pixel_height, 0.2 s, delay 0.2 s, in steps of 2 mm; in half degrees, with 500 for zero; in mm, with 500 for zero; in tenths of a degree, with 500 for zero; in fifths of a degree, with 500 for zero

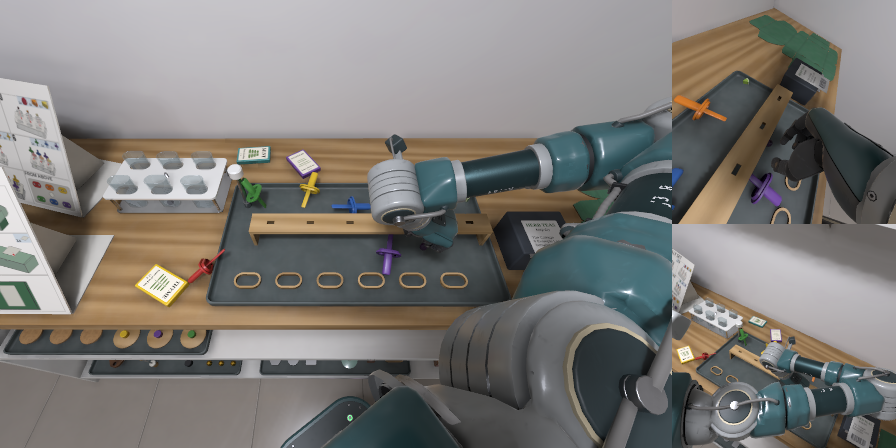R 167 500 334, -8 97 23, 100 7 4, 13, tips 15 27 125, 15 66 126, 7 44 74, -10 40 66, -21 40 59. Base. Head -34 54. Camera 1478, 0 82 58, 100 0 0

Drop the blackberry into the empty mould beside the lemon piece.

R431242471518506495500t500500500i499501500m500500500r500500500l500500500 B500500500
